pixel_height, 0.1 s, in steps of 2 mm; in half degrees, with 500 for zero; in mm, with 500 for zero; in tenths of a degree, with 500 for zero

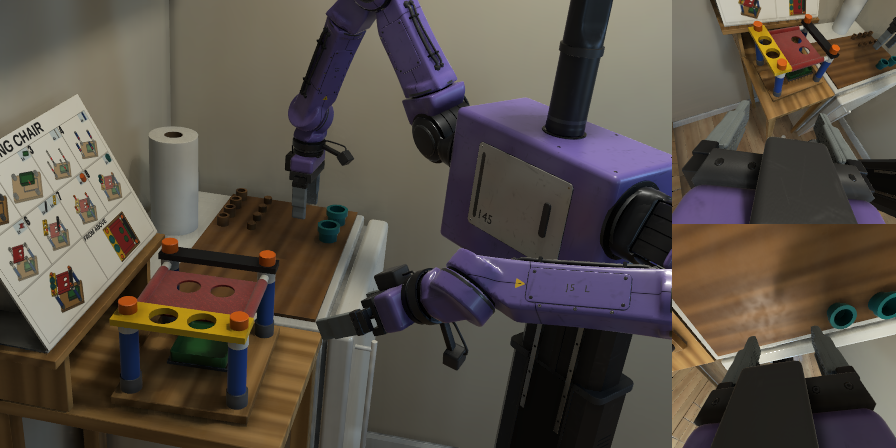R -11 743 1598, 0 100 -1, 28 1 96, 74. L 68 595 940, -61 57 55, 67 0 75, 94. Base. Camera 1735, 3 44 90, 100 -7 0

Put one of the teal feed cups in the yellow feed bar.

R319203484501500500500 L352313570 B500500500
